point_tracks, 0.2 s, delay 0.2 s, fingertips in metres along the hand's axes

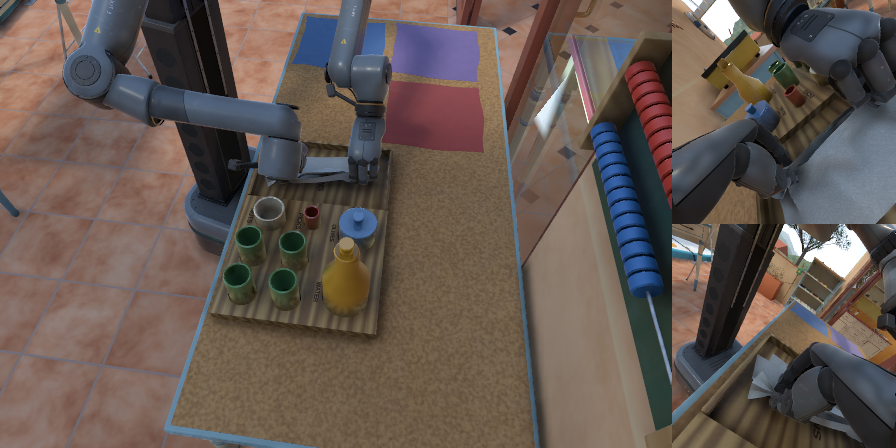R -113 -108 1065, -6 50 86, 15 -85 51, 0, tips 22 37 124, 24 53 123, 6 51 120, -13 40 66. L 53 -107 1057, 5 62 79, 14 -78 61, 0, tips 23 -38 124, 24 -54 123, 6 -49 120, -13 -41 67. Base. Camera 836, 0 -59 -81
0: (283.1, 140.2, 0.962)
1: (284.0, 178.6, 1.060)
2: (285.8, 171.5, 1.071)
3 thumb: (0.022, 0.037, 0.124)
4 index: (0.024, 0.053, 0.123)
5 middle: (0.006, 0.051, 0.120)
6 ring: (-0.013, 0.040, 0.066)
10: (358.1, 134.0, 0.963)
11: (359.3, 171.9, 1.063)
12: (358.3, 178.3, 1.051)
13 thumb: (0.023, -0.038, 0.124)
14 index: (0.024, -0.054, 0.123)
15 middle: (0.006, -0.049, 0.120)
16 ring: (-0.013, -0.041, 0.067)
base: (0.000, 0.000, 0.000)

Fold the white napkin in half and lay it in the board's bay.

0: (282.0, 144.9, 0.967)
1: (284.3, 182.8, 1.065)
2: (286.1, 175.7, 1.075)
3 thumb: (0.023, 0.044, 0.122)
4 index: (0.023, 0.049, 0.121)
5 middle: (0.006, 0.050, 0.120)
6 ring: (-0.013, 0.041, 0.066)
10: (360.2, 137.9, 0.969)
11: (360.0, 175.2, 1.069)
12: (359.1, 181.7, 1.057)
13 thumb: (0.023, -0.043, 0.122)
14 index: (0.024, -0.049, 0.121)
15 middle: (0.006, -0.049, 0.119)
16 ring: (-0.014, -0.040, 0.067)
